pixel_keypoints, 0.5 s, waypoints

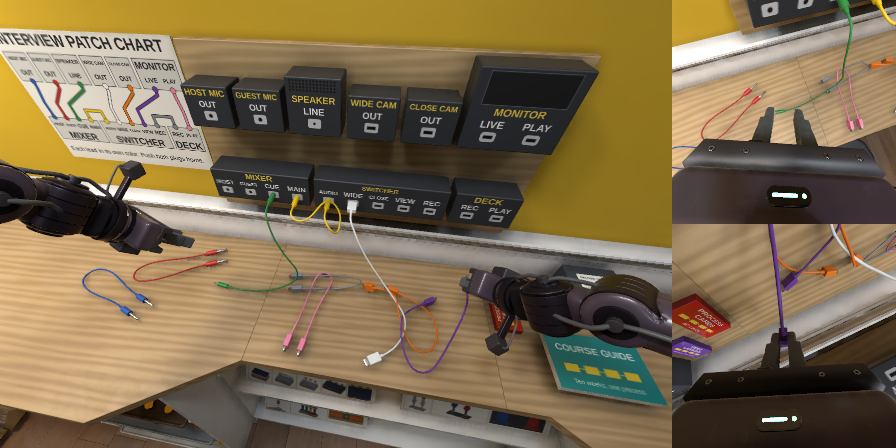R 288 131 627, -11 5 99, -91 -41 -8, 11. L -313 29 586, 30 25 92, 85 37 -38, 28. Base. Head -2 44. Camera 656, 0 -72 -70

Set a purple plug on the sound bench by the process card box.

R671568397605550379600546361 L287497501 B500500500
